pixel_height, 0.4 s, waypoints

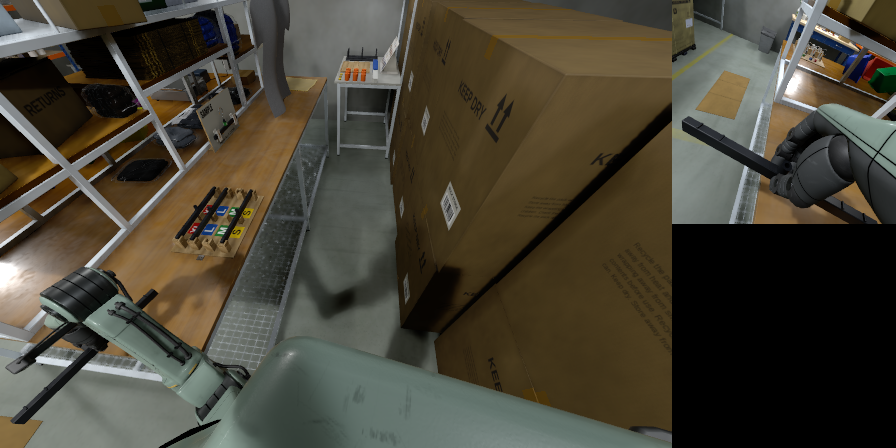R -556 580 156, -7 98 -19, -92 1 38, 6, tips 20 43 149, 31 68 150, 8 68 150, -14 52 67. Base. Head -75 48. Camera 725, 0 74 67, 100 0 0

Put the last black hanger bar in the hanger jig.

R095342144500500500494t502518494i498491497m499491496r500500500 B549495380
